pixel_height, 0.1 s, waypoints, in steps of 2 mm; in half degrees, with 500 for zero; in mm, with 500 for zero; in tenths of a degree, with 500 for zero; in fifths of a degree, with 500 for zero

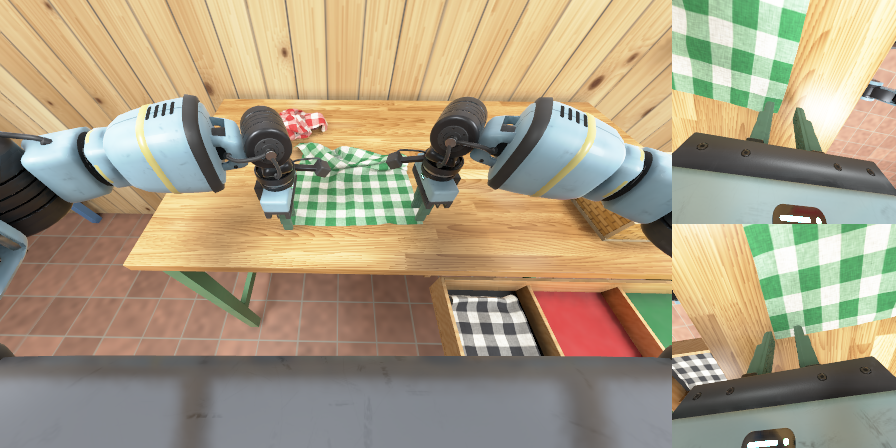R 193 412 327, 0 100 0, -5 0 100, 28. L -107 415 305, 0 100 0, -1 0 -100, 28. Base. Head 0 55. Camera 1246, 0 82 57, 100 0 0

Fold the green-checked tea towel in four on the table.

R417209417500500500500 L288217416502500500500 B500500500 E499500
